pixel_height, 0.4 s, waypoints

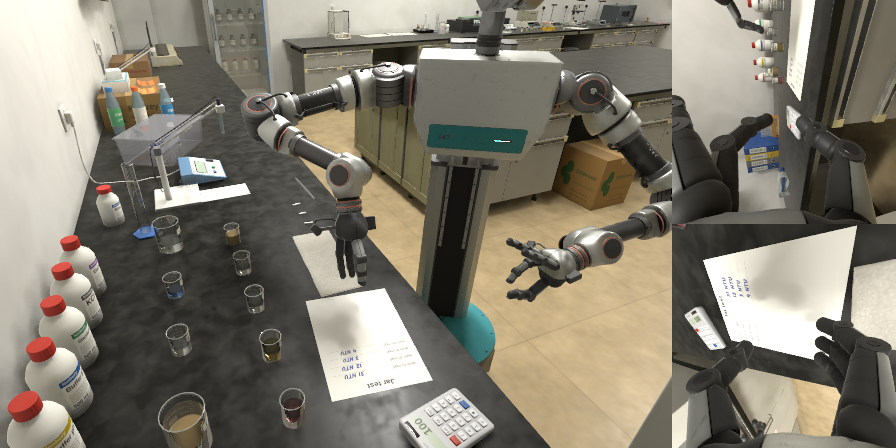R 43 602 776, 10 90 -43, -21 44 87, 73, tips 0 -46 145, 23 44 147, 0 44 147, -23 44 147. L 390 593 720, -92 21 -33, 22 98 2, 26, tips 0 23 144, 23 -103 129, 0 -21 146, -23 -103 129. Base. Camera 706, 0 51 86, 100 1 0

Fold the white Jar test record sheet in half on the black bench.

R355275100500500500501t500499500i500500500m500500500r500500500 L517306070559467524501t500499500i500500500m500500500r500500500 B500500500
